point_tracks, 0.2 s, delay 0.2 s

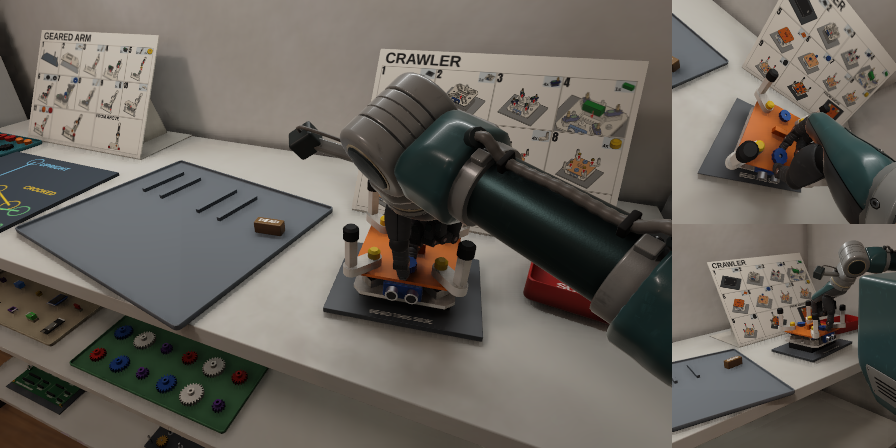R 89 45 492, 1 85 53, 48 -47 74, 10, tips 13 28 124, 16 63 125, 7 43 66, -10 40 59, -21 40 53. Camera 377, -1 -85 -53
0: (416.2, 170.4, 0.429)
1: (402.5, 266.0, 0.481)
2: (410.9, 253.0, 0.503)
3: (0.013, 0.028, 0.124)
4: (0.016, 0.063, 0.125)
5: (0.007, 0.043, 0.066)
6: (-0.010, 0.040, 0.059)
7: (-0.021, 0.040, 0.053)

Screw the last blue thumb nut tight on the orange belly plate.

0: (414.6, 171.8, 0.428)
1: (398.3, 261.7, 0.490)
2: (413.8, 259.8, 0.493)
3: (0.018, 0.044, 0.120)
4: (0.018, 0.050, 0.121)
5: (0.007, 0.044, 0.062)
6: (-0.010, 0.042, 0.056)
7: (-0.021, 0.041, 0.052)
